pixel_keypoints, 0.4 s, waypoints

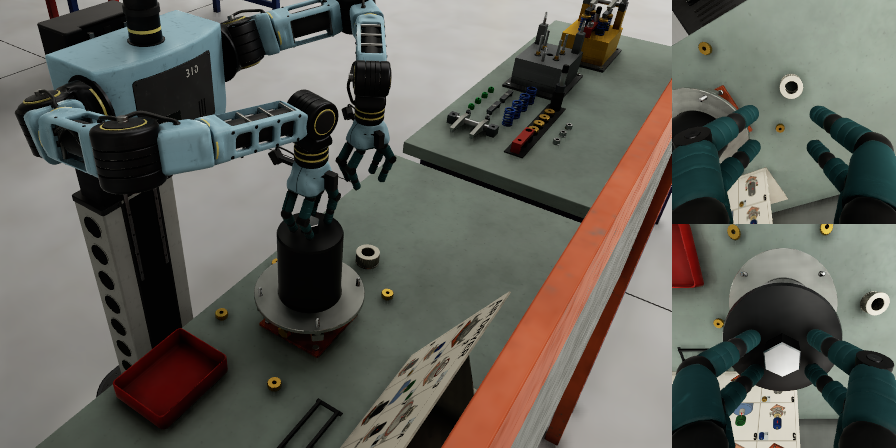R -47 -4 1145, -3 80 61, 56 -49 67, 40, tips 19 -28 131, 19 28 131, -19 28 131, -19 -28 131. L 62 -103 1310, -3 80 61, 86 -28 42, 44, tips 19 30 131, 19 -30 131, -19 -31 131, -19 31 131. Base. Camera 953, 3 -79 -61

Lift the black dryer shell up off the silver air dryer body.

R474413499467504505480488494t500517500i500485500m500485500r500516500 L531352500541421501514433499t500501500i500500500m500500500r500500500 B500500500
